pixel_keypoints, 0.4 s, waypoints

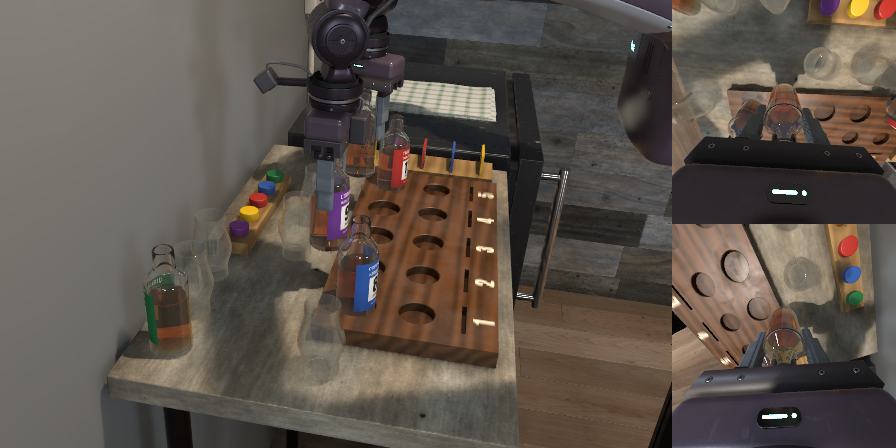R 42 -155 1112, -4 87 49, -86 -28 42, 51. L -7 -43 915, -4 87 49, 23 -47 85, 50. Base. Camera 1414, 4 -87 -49

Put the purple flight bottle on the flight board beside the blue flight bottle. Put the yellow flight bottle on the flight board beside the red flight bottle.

R544250483550371478527353490 L523318508523433503513460513
